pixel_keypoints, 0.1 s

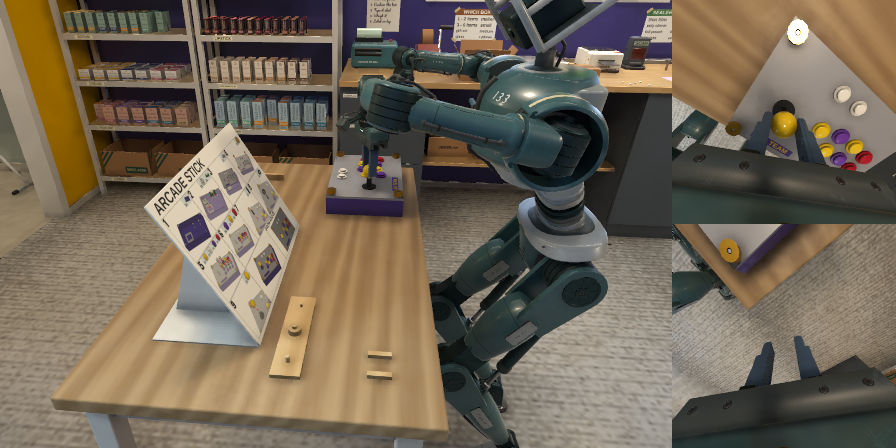R 209 -325 1504, 0 87 49, -88 -23 41, 29. L 87 -144 1210, 0 87 49, -32 -46 83, 32. Base. Camera 572, 0 -87 -49

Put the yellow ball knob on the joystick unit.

R565295500 L534352501532416490532420512 B500500500
